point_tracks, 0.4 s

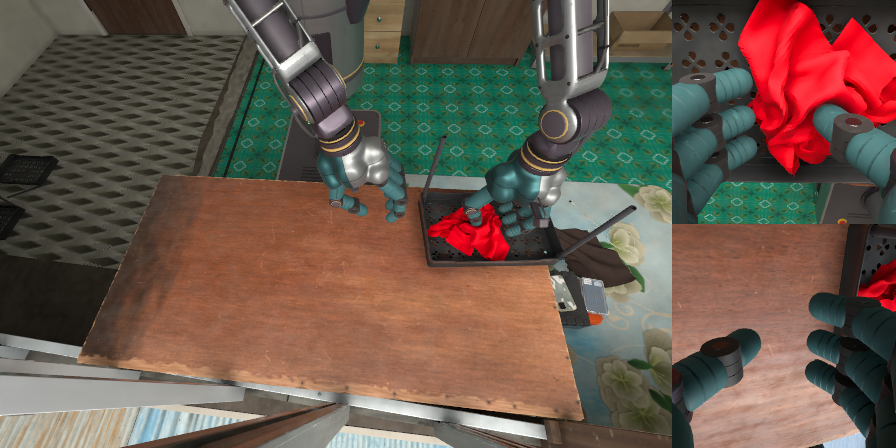R 100 -47 781, 37 49 79, 93 -18 -33, 44, tips 0 -37 232, 37 35 234, 0 35 234, -37 35 234. L 423 -16 825, 6 48 87, -100 3 5, 55, tips 0 43 232, 37 -41 235, 0 -41 234, -37 -41 235. Camera 803, -5 -48 -88
0: (359.5, 175.9, 0.686)
1: (362.2, 207.0, 0.791)
2: (386.5, 201.9, 0.770)
3: (0.000, -0.037, 0.232)
4: (0.037, 0.035, 0.234)
5: (0.000, 0.035, 0.234)
6: (-0.037, 0.035, 0.234)
10: (512.4, 191.6, 0.720)
11: (478.2, 217.5, 0.827)
12: (506.9, 216.6, 0.823)
13: (0.000, 0.043, 0.232)
14: (0.037, -0.041, 0.235)
15: (0.000, -0.041, 0.234)
16: (-0.037, -0.041, 0.235)

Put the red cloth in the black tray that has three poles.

0: (359.6, 175.8, 0.686)
1: (362.2, 206.9, 0.791)
2: (386.6, 201.9, 0.770)
3: (0.000, -0.038, 0.232)
10: (512.1, 192.4, 0.722)
11: (479.0, 218.1, 0.829)
12: (505.6, 217.3, 0.825)
13: (0.000, 0.039, 0.232)
14: (0.037, -0.036, 0.235)
15: (0.000, -0.037, 0.234)
16: (-0.037, -0.036, 0.235)
